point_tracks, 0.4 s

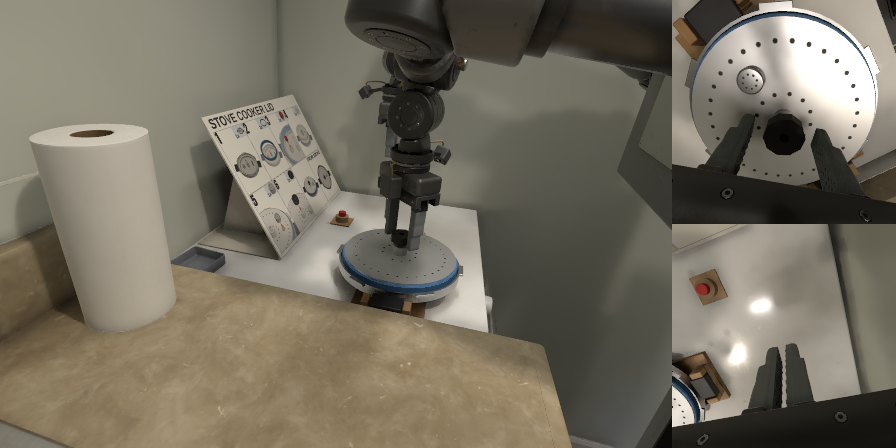R 134 -178 930, -4 90 43, 38 -38 84, 6. L 116 19 664, -4 91 42, 44 39 -81, 57. Base. Camera 391, 4 -90 -43
0: (394.7, 100.0, 0.879)
1: (388.0, 151.9, 0.919)
2: (390.8, 149.6, 0.941)
10: (408.7, 168.0, 0.614)
11: (414.0, 243.4, 0.633)
12: (388.5, 225.1, 0.696)
base: (0.000, 0.000, 0.000)

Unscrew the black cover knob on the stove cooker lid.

0: (394.7, 100.0, 0.879)
1: (387.9, 152.0, 0.918)
2: (390.8, 149.5, 0.942)
10: (408.6, 168.1, 0.615)
11: (402.4, 244.2, 0.630)
12: (398.7, 224.9, 0.700)
